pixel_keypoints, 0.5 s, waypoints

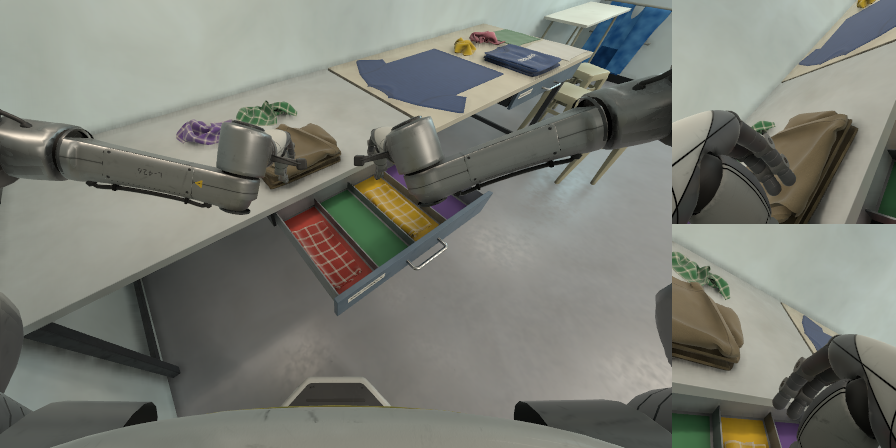R 102 -150 643, -2 39 92, -6 -92 39, 41, tips 14 22 134, 25 79 135, 6 80 135, -12 80 131. L -124 -140 633, 1 39 92, -4 92 -39, 41, tips 14 -22 134, 25 -79 136, 7 -79 135, -11 -80 132. Base. Head 0 52. Camera 1375, 0 -62 -78

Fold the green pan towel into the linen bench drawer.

R545361504539424505536399501t500500500i500500500m499500500r500500500 L438365505448429506451403502t500500500i500500500m500501500r500500500 B569556501
